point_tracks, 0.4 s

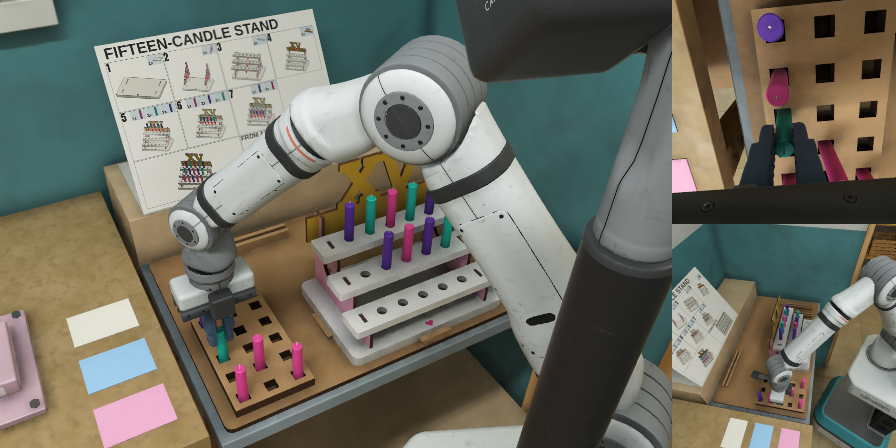R -177 168 979, -1 79 61, 88 -29 38, 14. Base. Camera 1609, 1 -79 -61
0: (210.6, 275.0, 0.905)
1: (208.3, 337.2, 0.972)
2: (229.8, 329.3, 0.985)
base: (0.000, 0.000, 0.000)

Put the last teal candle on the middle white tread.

0: (210.1, 264.6, 0.893)
1: (212.2, 326.7, 0.963)
2: (225.1, 322.0, 0.971)
